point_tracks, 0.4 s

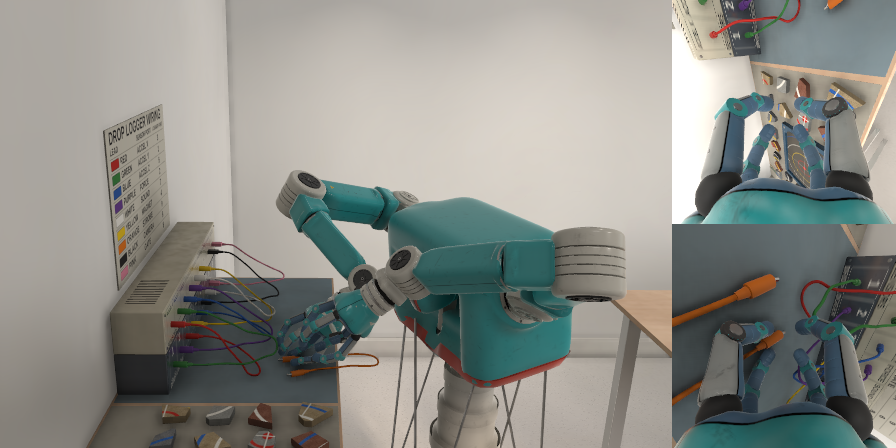R -97 261 1281, -76 65 2, -58 -70 41, 36, tips 0 -24 123, 26 0 123, 0 26 123, -24 0 123. L -40 207 1082, -78 59 22, 48 33 81, 35, tips 0 24 123, 24 0 123, 0 -24 123, -24 0 123. Base. Camera 650, 2 -96 -29
0: (332.2, 312.7, 1.278)
1: (295.4, 361.4, 1.270)
2: (280.2, 340.0, 1.293)
3: (0.000, -0.024, 0.123)
4: (0.026, 0.000, 0.123)
5: (0.000, 0.026, 0.123)
6: (-0.024, 0.000, 0.123)
10: (366.6, 303.5, 1.056)
11: (319.9, 345.2, 1.105)
12: (303.6, 339.5, 1.060)
13: (0.000, 0.024, 0.123)
14: (0.024, 0.000, 0.123)
15: (0.000, -0.024, 0.123)
16: (-0.024, 0.000, 0.123)
base: (0.000, 0.000, 0.000)

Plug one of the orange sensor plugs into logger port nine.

0: (332.2, 317.6, 1.282)
1: (292.0, 361.3, 1.279)
2: (283.9, 349.7, 1.292)
3: (0.000, -0.012, 0.124)
4: (0.013, 0.000, 0.123)
5: (0.000, 0.013, 0.123)
6: (-0.012, 0.000, 0.124)
10: (366.3, 303.6, 1.056)
11: (319.6, 345.3, 1.104)
12: (303.3, 339.6, 1.060)
13: (0.000, 0.025, 0.123)
